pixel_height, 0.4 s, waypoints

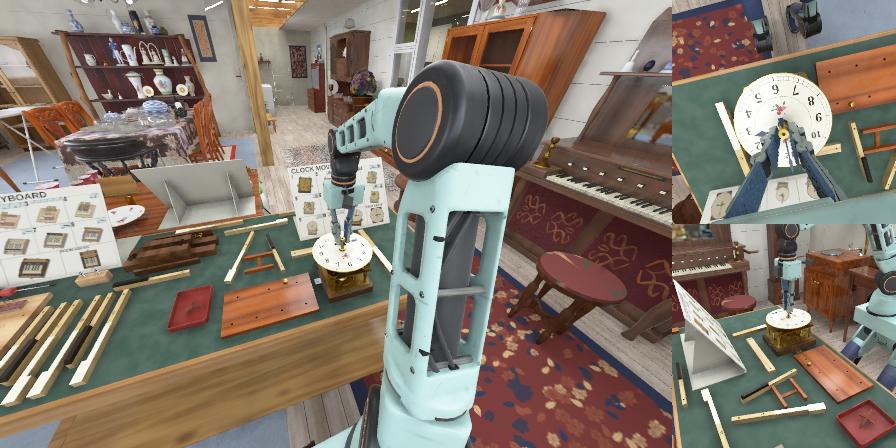R 19 428 534, 0 100 0, -93 0 -36, 17. Base. Camera 603, 0 58 81, 100 0 0

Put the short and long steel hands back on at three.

R341237172500500500491 B500500500
